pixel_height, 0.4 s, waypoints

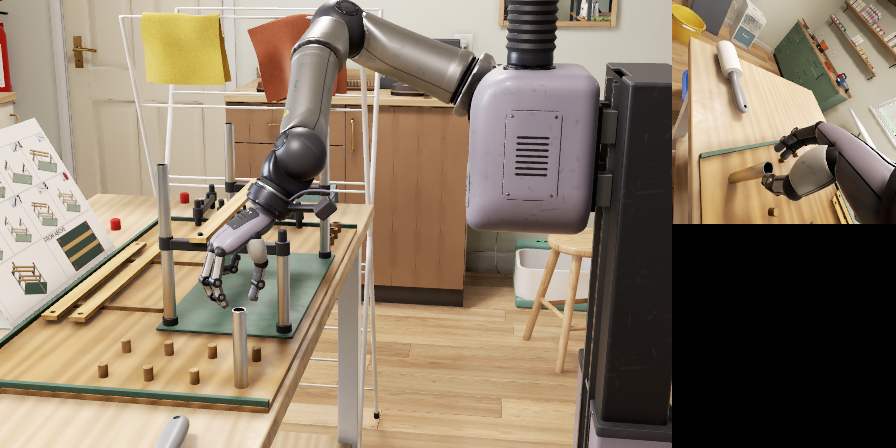R -128 416 1127, 0 100 0, -90 0 -43, 29, tips 12 19 104, 20 60 105, 6 60 105, -8 34 55. Base. Camera 556, 0 27 96, 100 0 0

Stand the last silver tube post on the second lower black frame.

R238315110501500501501t500500500i500500500r500500500 B500500500
